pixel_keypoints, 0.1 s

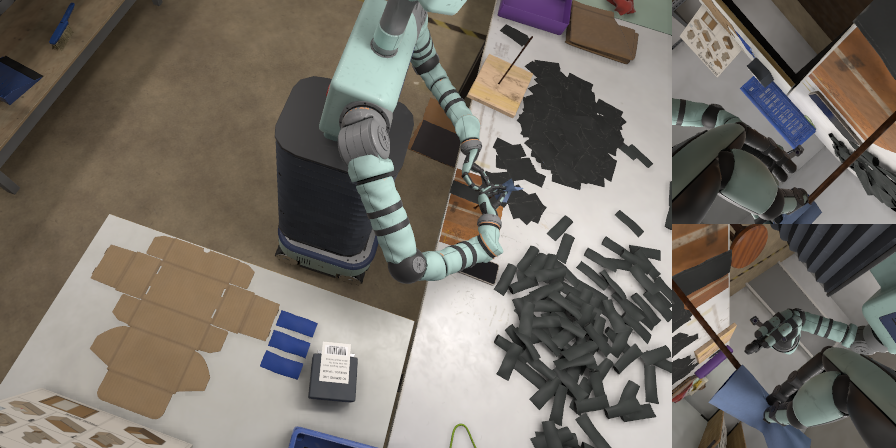R 493 -98 1262, 79 -52 32, -60 -75 27, 0, tips 12 31 106, 18 41 105, 4 40 106. L 464 -119 1331, 64 76 -12, 75 -59 31, 18, tips 13 -24 104, 18 -54 106, 4 -54 105. Base. Camera 1992, 10 -41 -91

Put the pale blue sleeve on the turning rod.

R634481508664454507659447507t501512496i499493498m500497498 L620400500651436501641448499t500500500i500500500m500500500
